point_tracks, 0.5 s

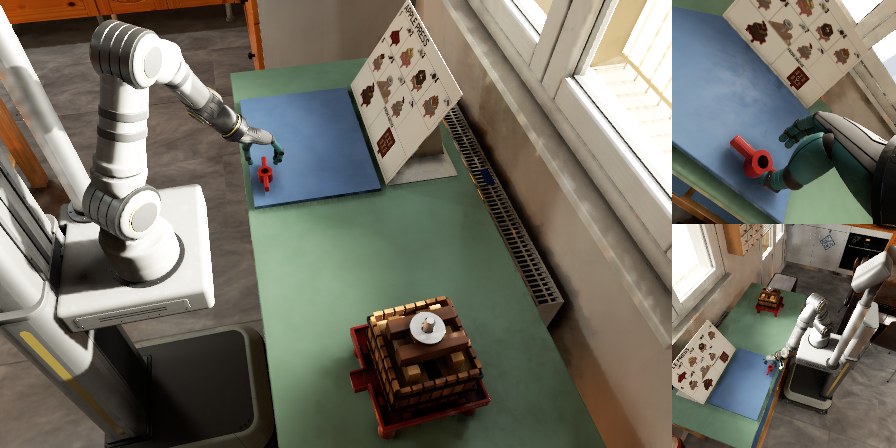R -179 -158 1289, -1 63 78, 99 -12 10, 47, tips 13 10 105, 17 69 105, 4 69 105. Base. Camera 987, 1 -63 -78
0: (256.6, 120.3, 1.195)
1: (248.1, 160.0, 1.285)
2: (275.6, 157.2, 1.292)
3: (0.013, 0.010, 0.105)
4: (0.017, 0.069, 0.105)
5: (0.004, 0.069, 0.105)
base: (0.000, 0.000, 0.000)

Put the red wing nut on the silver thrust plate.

0: (257.4, 124.8, 1.207)
1: (248.9, 163.8, 1.297)
2: (276.2, 161.0, 1.304)
3: (0.013, 0.009, 0.105)
4: (0.017, 0.070, 0.105)
